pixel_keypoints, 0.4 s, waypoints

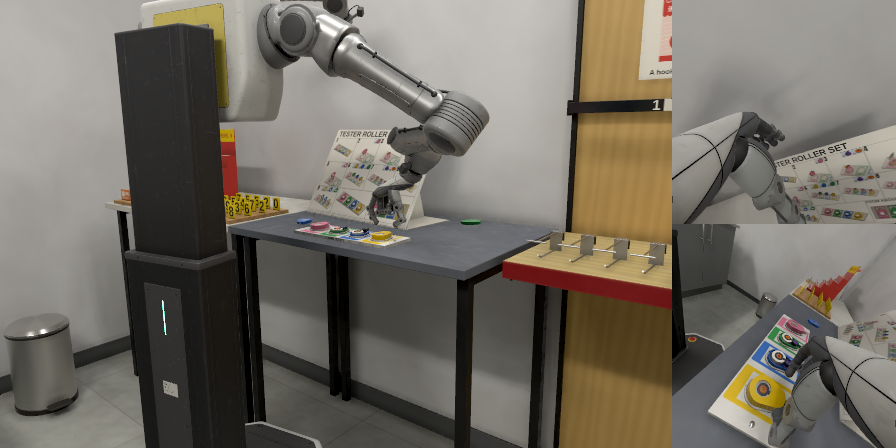R 139 1 1507, -3 99 13, -73 -11 67, 32, tips 14 18 124, 16 84 125, 7 48 75, -11 45 67. L 72 -508 1781, 2 98 19, -51 18 -84, 104, tips 9 10 133, 25 -112 135, 7 -113 135, -11 -113 131. Base. Camera 1196, -3 -98 -19

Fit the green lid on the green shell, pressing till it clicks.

R559429514564494516551491512t500501499i500500500m500500504r500499503 L520213501511268500529271500 B500500500
